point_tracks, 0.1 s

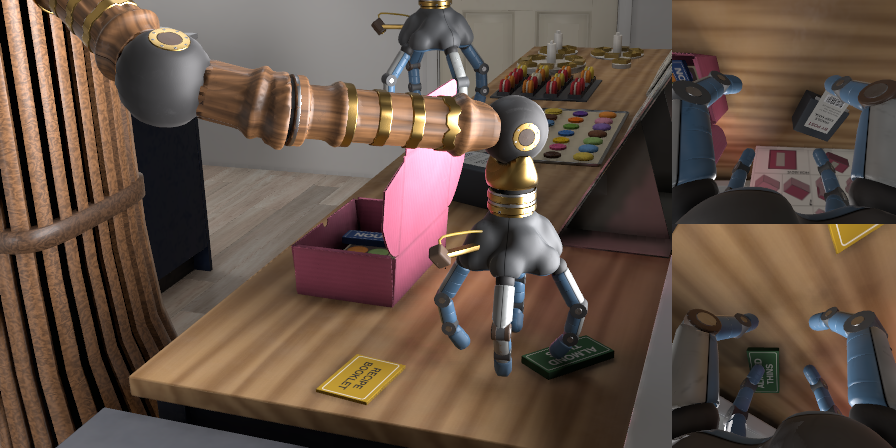R 225 152 1251, 4 94 34, 28 -34 90, 102, tips 0 -61 179, 60 0 178, 0 60 179, -61 0 179. L 185 -217 1767, 5 94 34, -37 -30 88, 152, tips 0 86 179, 87 0 178, 0 -86 179, -86 0 179. Base. Camera 1411, -5 -94 -34
0: (509.9, 253.9, 1.210)
1: (502.3, 361.5, 1.196)
2: (513.6, 319.4, 1.306)
3: (0.000, -0.061, 0.179)
4: (0.060, 0.000, 0.178)
5: (0.000, 0.060, 0.179)
6: (-0.061, 0.000, 0.179)
10: (434.7, 39.3, 1.726)
11: (414.7, 96.3, 1.843)
12: (458.3, 114.3, 1.691)
13: (0.000, 0.086, 0.179)
14: (0.087, 0.000, 0.178)
15: (0.000, -0.086, 0.179)
16: (-0.086, 0.000, 0.179)
base: (0.000, 0.000, 0.000)

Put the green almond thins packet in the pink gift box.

0: (516.3, 261.2, 1.189)
1: (507.9, 371.2, 1.174)
2: (519.9, 326.9, 1.286)
3: (0.000, -0.062, 0.179)
4: (0.063, 0.000, 0.179)
5: (0.000, 0.063, 0.179)
6: (-0.062, 0.000, 0.179)
10: (434.7, 39.4, 1.726)
11: (414.7, 96.3, 1.843)
12: (458.3, 114.4, 1.692)
14: (0.086, 0.000, 0.178)
15: (-0.001, -0.087, 0.179)
